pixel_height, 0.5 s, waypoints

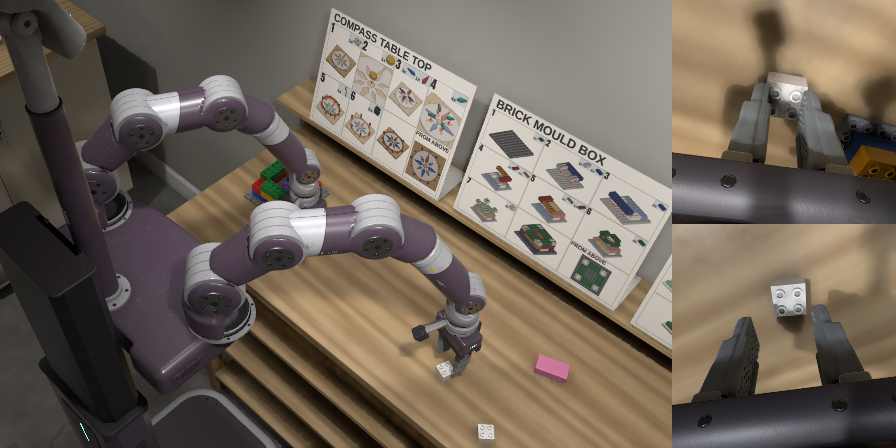R 272 1376 853, 1 100 0, -50 0 87, 44. L -44 1404 1217, 0 100 0, -81 0 58, 25. Base. Camera 1448, 2 75 66, 100 -2 0

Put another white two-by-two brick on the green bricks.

R451356073 L305209110500502500496 B500500500
